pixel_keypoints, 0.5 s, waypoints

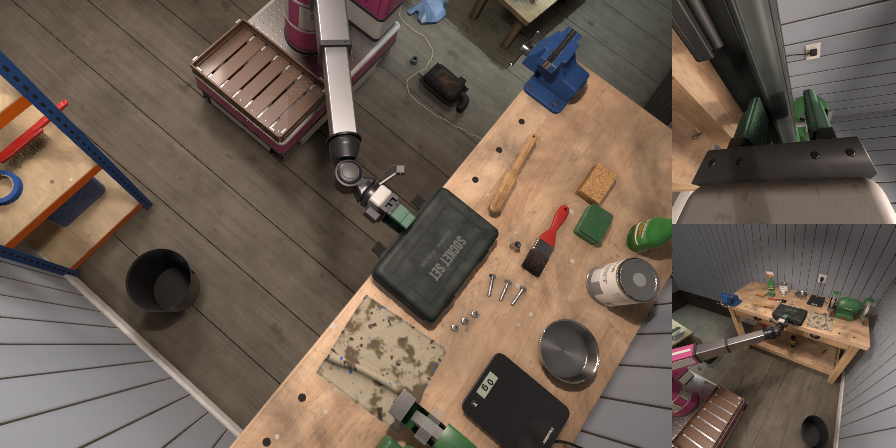R 170 -1 1085, 76 64 -10, 10 -26 -96, 46. Camera 1081, 9 -26 -96

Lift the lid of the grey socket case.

R531449486565501488571491487
